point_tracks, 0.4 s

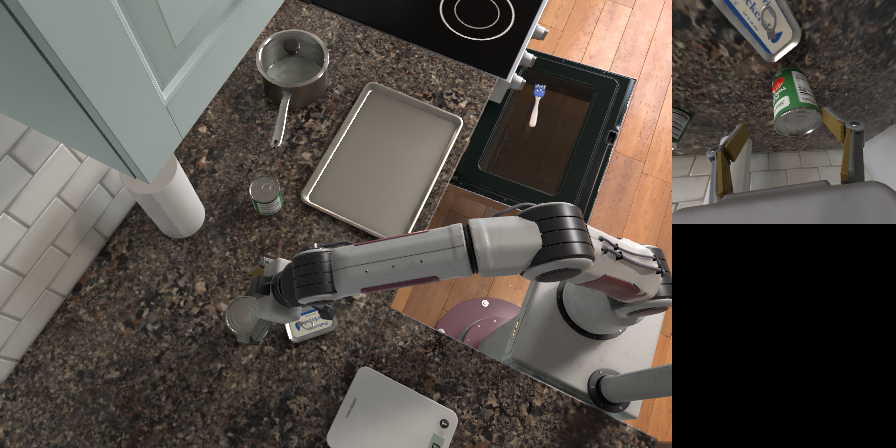R -167 158 989, -50 28 82, -12 91 -39, 121. Camera 1083, 1 -39 -92
0: (274.3, 293.3, 0.891)
1: (256.2, 269.4, 1.017)
2: (242.9, 339.7, 0.962)

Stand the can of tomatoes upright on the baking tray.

0: (267.3, 299.7, 0.921)
1: (250.3, 275.8, 1.047)
2: (237.1, 344.3, 0.992)
